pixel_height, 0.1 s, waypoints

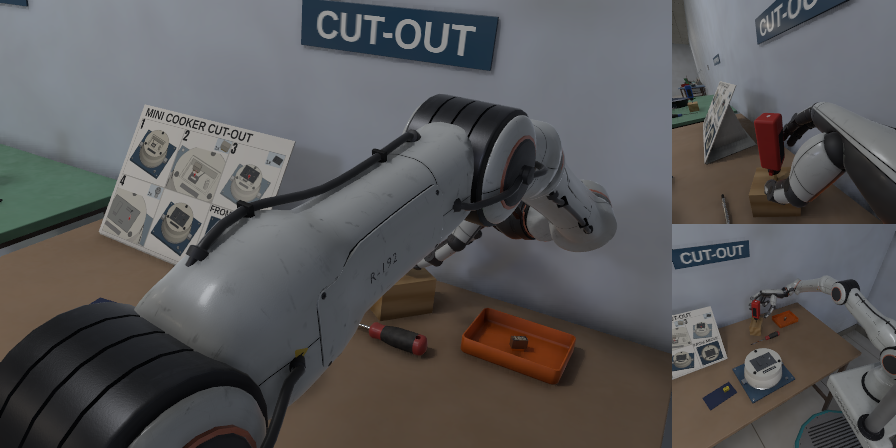R 169 447 990, -68 71 20, -4 -31 95, 79, tips 22 16 176, 33 116 178, 9 117 178, -14 57 94, -31 56 84. Base. Camera 590, 2 39 92, 100 -5 0

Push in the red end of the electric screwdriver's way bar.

R433227169500500500499t500500500i500500500m500500500r500500500l501500500 B501500500
